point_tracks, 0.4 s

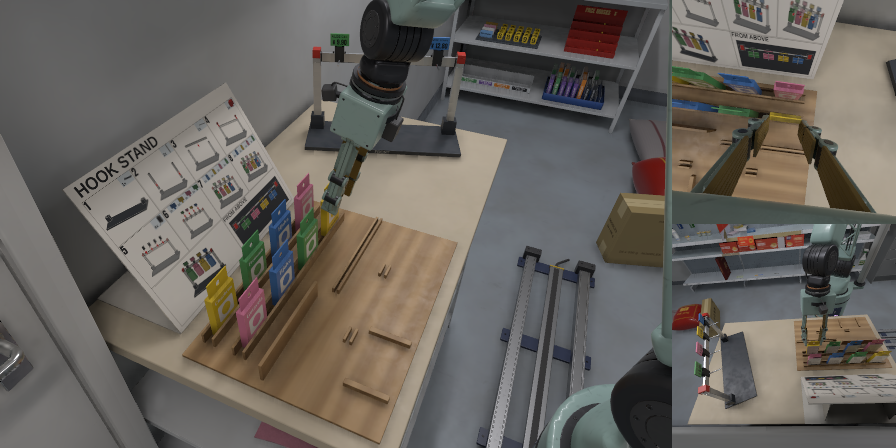R 7 -62 947, -25 67 70, 42 -58 70, 58. Base. Camera 1529, 1 -76 -64
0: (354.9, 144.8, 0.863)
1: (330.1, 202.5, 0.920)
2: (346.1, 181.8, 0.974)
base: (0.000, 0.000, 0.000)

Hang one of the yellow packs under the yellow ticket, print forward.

0: (360.8, 122.2, 0.856)
1: (336.3, 180.0, 0.918)
2: (350.9, 162.9, 0.965)
